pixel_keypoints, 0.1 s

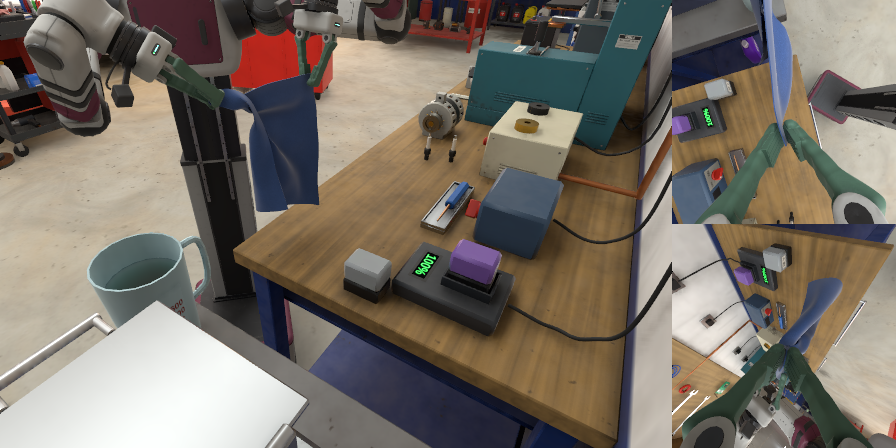R -205 -211 655, 75 40 53, -56 -5 83, 2. L -52 -291 790, -17 91 38, -83 -34 44, 2. Camera 1453, 0 -81 -59

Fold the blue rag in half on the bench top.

R305247492378314501376312495 L483184500470281499477284503
